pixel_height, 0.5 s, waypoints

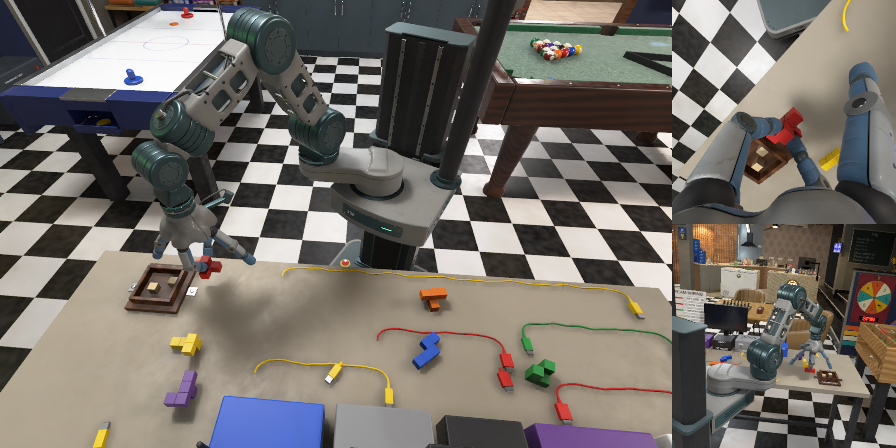R -299 601 467, 1 100 0, -7 1 -100, 15, tips 0 -17 158, 109 0 150, 0 17 158, -110 0 149. Base. Camera 695, 1 72 70, 100 -1 0

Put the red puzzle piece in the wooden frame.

R161257086500500501485t500504498i500500500m500493497r500500500 B500500500
